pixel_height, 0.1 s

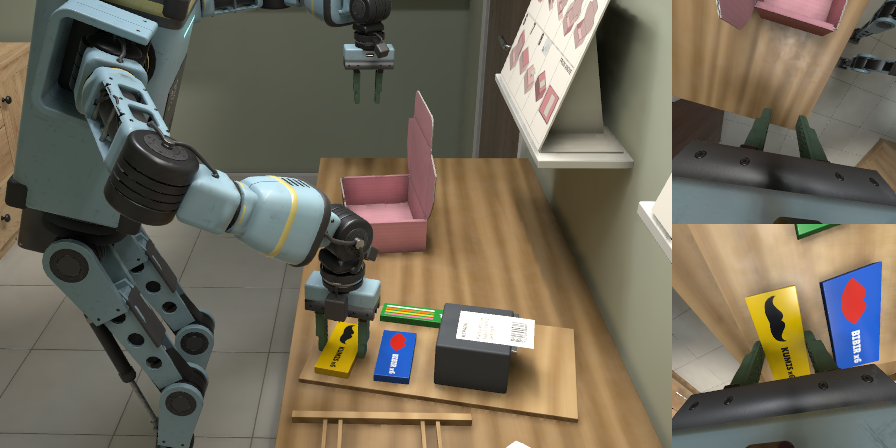R 0 747 1021, -1 100 0, 96 1 -29, 55. L 64 562 1735, -3 100 0, -100 -3 -7, 36. Base. Camera 770, -1 46 89, 100 1 0

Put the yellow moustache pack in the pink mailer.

R342344023500500500494 L366097208 B500500500
